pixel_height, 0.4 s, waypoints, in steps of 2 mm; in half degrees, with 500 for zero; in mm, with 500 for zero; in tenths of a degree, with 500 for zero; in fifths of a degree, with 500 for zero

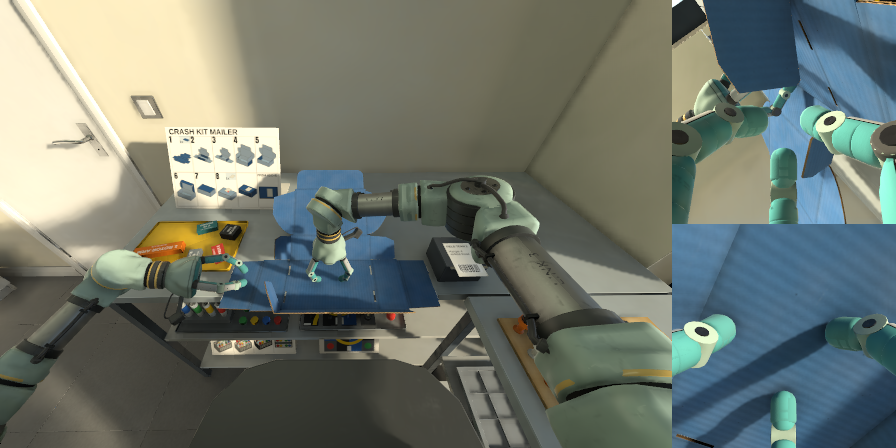R -17 544 390, 0 100 -1, 2 -1 -100, 60, tips 0 -41 146, 32 18 145, -32 18 146. L -236 475 323, 91 38 20, -37 93 -5, 24, tips 0 20 147, 17 -10 147, -17 -10 147. Base. Head 0 42. Camera 1410, 0 67 74, 100 0 0

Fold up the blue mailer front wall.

R330269449498500500520t500492501i510507501m489507501 L234264475506499501511t500506500i504498500m496498500 B500500500
